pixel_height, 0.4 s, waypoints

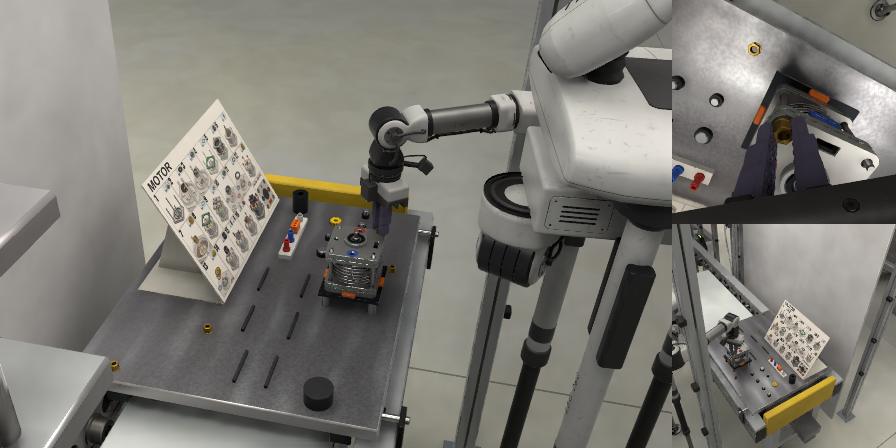R 120 809 1208, 0 100 0, 46 0 -89, 14. Base. Camera 965, 2 56 83, 100 -3 0

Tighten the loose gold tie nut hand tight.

R380225157500499500511 B500500500
